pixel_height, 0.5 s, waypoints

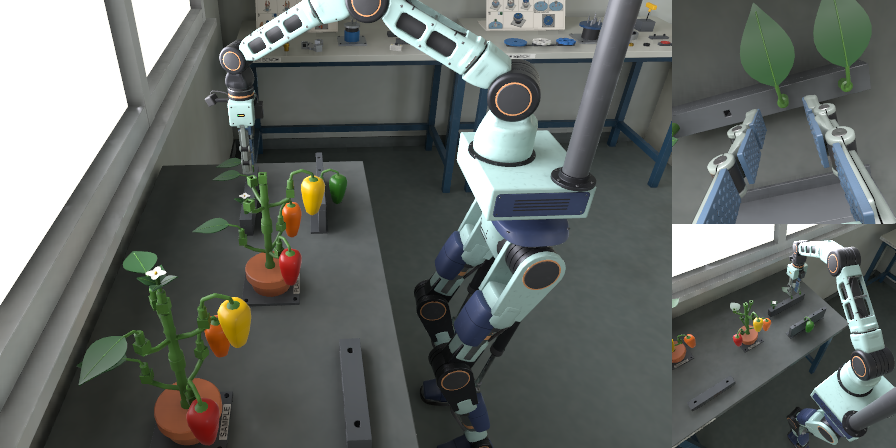R -231 702 1283, 0 100 -1, -5 1 100, 40. Base. Camera 821, 0 58 82, 100 0 0

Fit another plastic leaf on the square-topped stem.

R248175075501499495500 B500500500
